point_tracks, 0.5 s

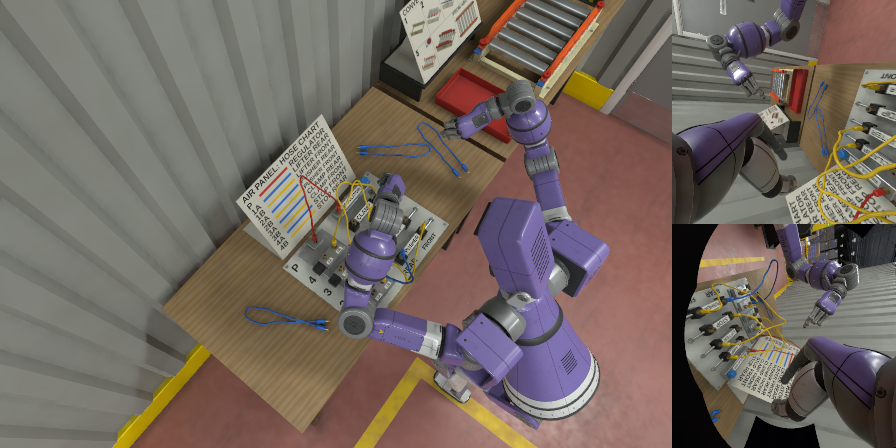R 338 -286 1430, -52 -12 84, -66 68 -31, 13, tips 15 27 124, 15 67 125, 6 43 74, -10 40 66. L 119 -102 1347, -45 -20 87, -76 60 -26, 14, tips 15 -26 124, 15 -67 126, 7 -43 74, -10 -40 66. Base. Camera 2370, -2 -43 -90
0: (478.4, 125.8, 1.329)
1: (450.6, 124.2, 1.435)
2: (444.1, 131.1, 1.425)
3: (0.015, 0.027, 0.124)
4: (0.015, 0.067, 0.125)
5: (0.006, 0.043, 0.074)
6: (-0.010, 0.040, 0.066)
10: (401.2, 193.1, 1.243)
11: (372.5, 190.6, 1.343)
12: (381.3, 183.6, 1.352)
13: (0.015, -0.026, 0.124)
14: (0.015, -0.067, 0.126)
15: (0.007, -0.043, 0.074)
16: (-0.010, -0.040, 0.066)
base: (0.000, 0.000, 0.000)

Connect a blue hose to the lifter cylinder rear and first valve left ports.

0: (478.4, 125.7, 1.329)
1: (450.7, 124.2, 1.435)
2: (444.1, 131.1, 1.425)
5: (0.006, 0.043, 0.075)
10: (401.3, 193.0, 1.244)
11: (372.5, 190.6, 1.344)
12: (381.4, 183.6, 1.352)
15: (0.007, -0.044, 0.074)
16: (-0.010, -0.040, 0.067)
base: (0.003, -0.063, 0.088)
